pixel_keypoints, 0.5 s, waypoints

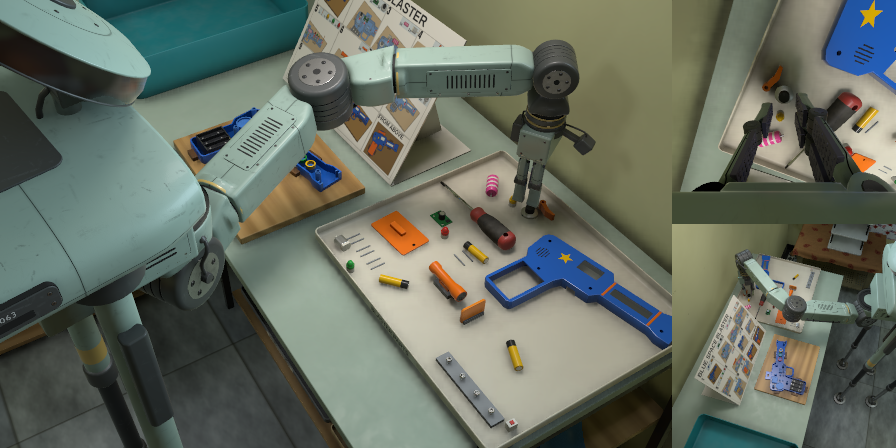R 341 -63 1378, 2 71 71, -50 62 -60, 29. Base. Camera 1004, -3 -71 -71

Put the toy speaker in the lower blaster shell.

R700387518
